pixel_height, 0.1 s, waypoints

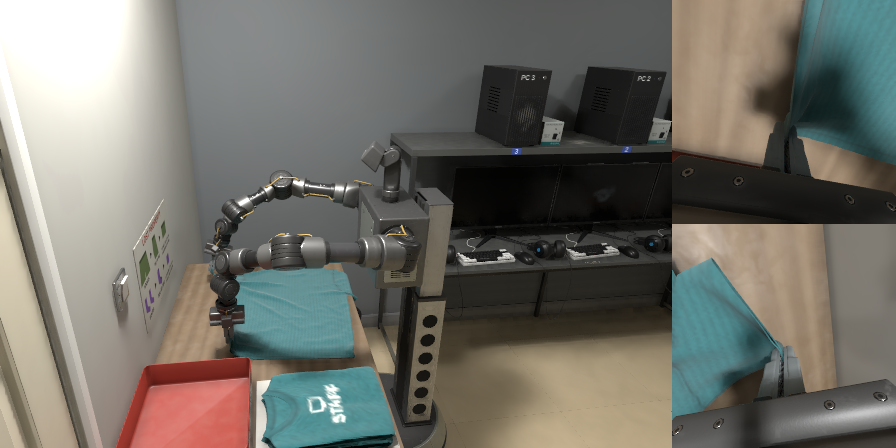R -518 936 1697, -37 93 -6, -92 -37 -15, 3. L -341 956 1239, 0 100 0, 99 0 16, 3. Base. Camera 1025, 1 39 92, 100 -2 0

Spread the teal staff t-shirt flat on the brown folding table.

R210267088500500500497 L228338068500500500497 B501500500
